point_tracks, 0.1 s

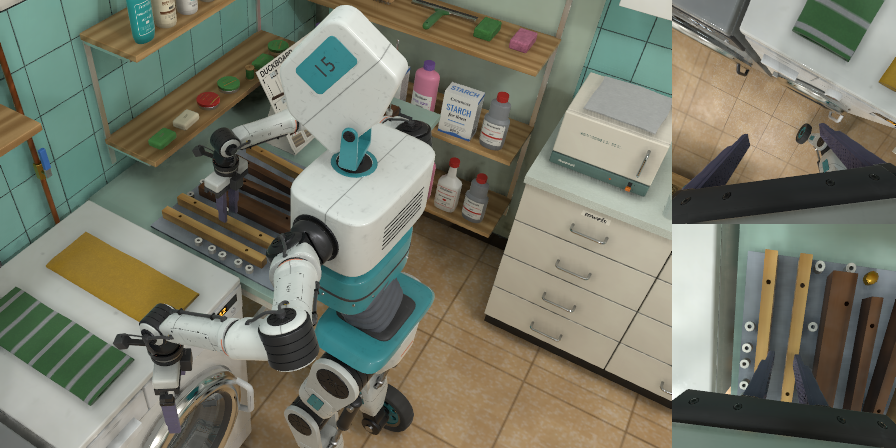R -305 -32 1943, -8 68 72, 55 -58 61, 34. L -338 370 1459, -5 71 70, -9 -70 71, 128. Base. Camera 2254, 5 -71 -71
0: (225.8, 181.0, 1.856)
1: (220.9, 217.3, 1.926)
2: (233.3, 206.4, 1.959)
10: (169.0, 365.3, 1.375)
11: (178.5, 367.7, 1.511)
12: (173.3, 429.1, 1.406)
base: (0.000, 0.000, 0.000)

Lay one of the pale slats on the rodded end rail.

0: (211.1, 186.6, 1.843)
1: (208.2, 223.6, 1.912)
2: (220.4, 212.5, 1.945)
10: (169.0, 365.4, 1.374)
11: (178.5, 367.6, 1.511)
12: (173.4, 429.2, 1.406)
